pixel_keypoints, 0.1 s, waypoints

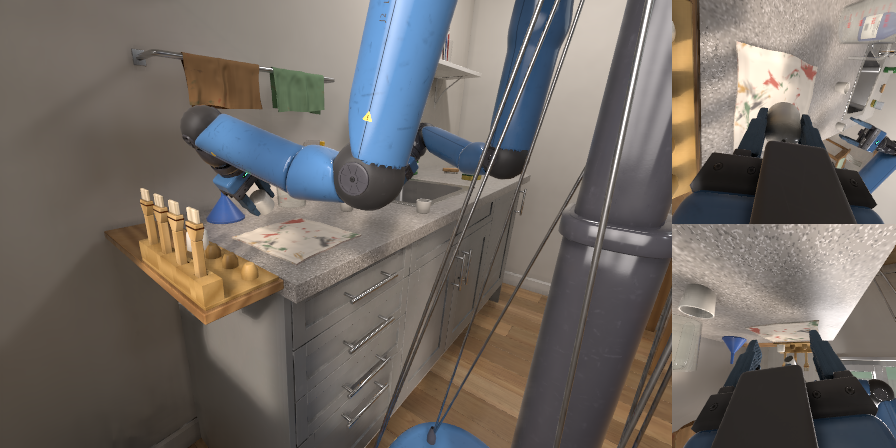R 138 -110 958, -63 76 -14, 62 39 -68, 70. L -176 -53 734, 25 52 82, 51 -79 34, 45. Base. Camera 1199, 1 -95 -31

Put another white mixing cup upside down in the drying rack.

R569399504538438510559452512 L395411498427454492412481491 B500500500
